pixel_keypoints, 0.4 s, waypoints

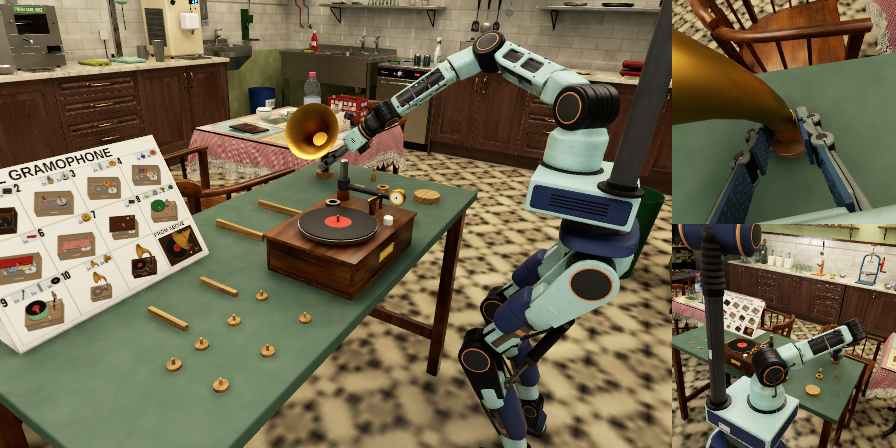R -32 -214 1593, -69 49 53, 38 -37 85, 31. Base. Camera 530, 3 -91 -42

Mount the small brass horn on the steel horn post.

R514379499489409508491407491 B500500500
